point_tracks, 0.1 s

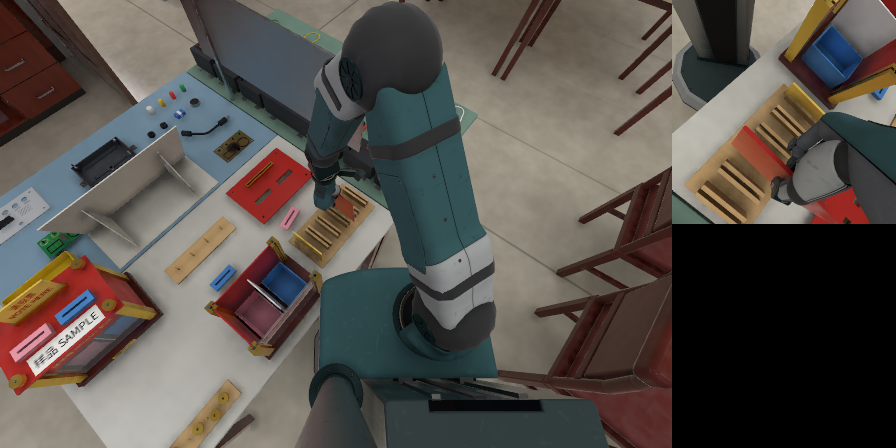R 3 -82 857, 38 -10 92, -50 81 30, 0, tips 12 42 122, 19 37 68, 5 39 64. Base. Head 0 66. Camera 1717, 0 -41 -91
0: (318.7, 195.9, 0.747)
1: (337.8, 192.3, 0.854)
2: (334.4, 198.0, 0.860)
3: (0.012, 0.042, 0.122)
4: (0.019, 0.037, 0.068)
5: (0.005, 0.039, 0.064)
base: (0.000, 0.000, 0.000)
head: (-0.001, 1.151)

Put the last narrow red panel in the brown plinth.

0: (305.2, 207.9, 0.725)
1: (326.7, 202.7, 0.832)
2: (323.3, 208.5, 0.838)
3: (0.010, 0.056, 0.117)
4: (0.019, 0.036, 0.067)
5: (0.005, 0.037, 0.063)
